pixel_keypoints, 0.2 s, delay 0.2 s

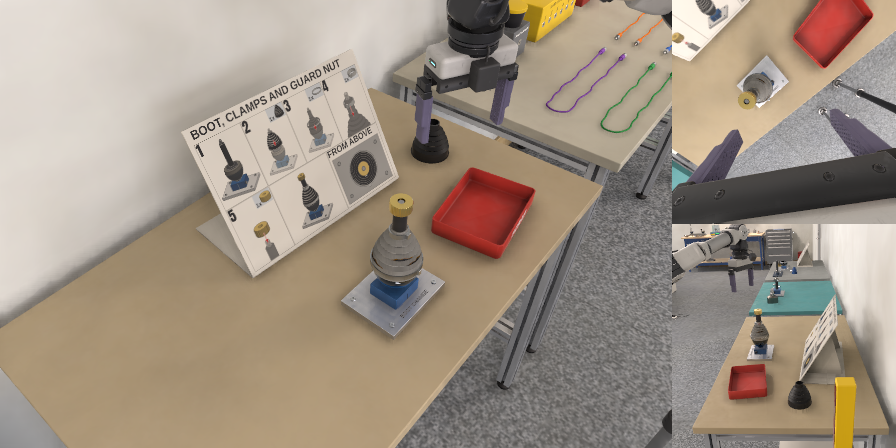R 178 -144 821, 2 72 69, 93 -26 24, 110. Base. Camera 1674, -2 -72 -69

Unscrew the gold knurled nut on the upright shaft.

R622236499565356515655351483 B500500500
